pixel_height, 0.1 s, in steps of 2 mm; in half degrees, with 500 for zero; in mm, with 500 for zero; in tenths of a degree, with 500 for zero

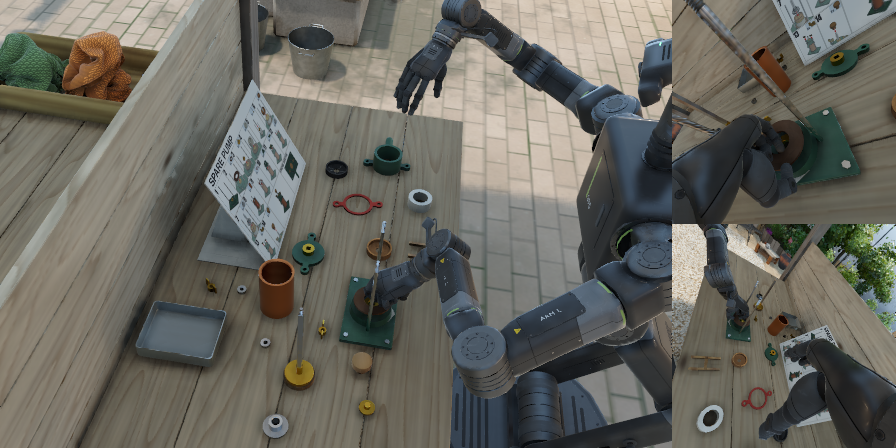R 262 897 1314, -6 100 -7, -66 -9 -75, 96, tips 15 -12 123, 21 106 124, 4 106 125, -13 107 122, -28 104 102. L 183 1191 937, -3 100 3, 99 2 10, 9, tips 17 -29 107, 18 -63 108, 6 -45 65, -10 -42 57, -22 -41 52. Base. Camera 2000, 4 71 70, 100 -6 0

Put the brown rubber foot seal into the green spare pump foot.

R423100551t500500500i500500500m500500500r500500500l500500500 L384299404505500503491t499498499i501506497m500500500r500501501l500500500 B500500500
